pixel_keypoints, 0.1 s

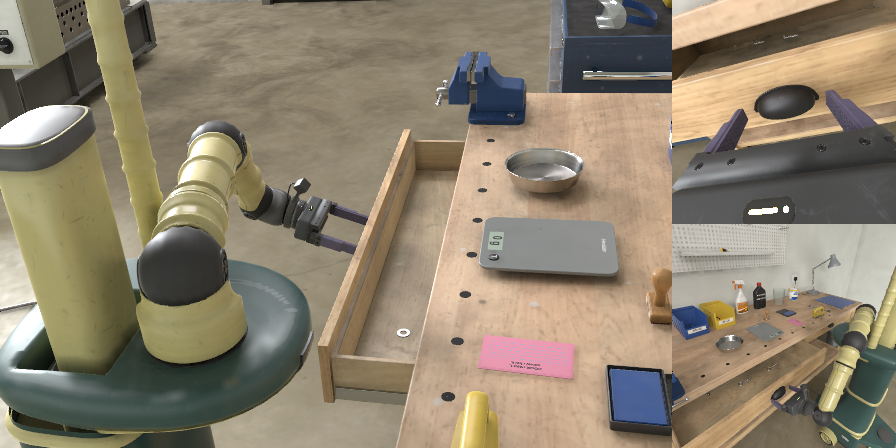R 44 20 1676, 95 31 -8, -23 49 -84, 110. Camera 894, -8 -87 -49

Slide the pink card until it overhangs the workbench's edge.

R462459484520471490508515488
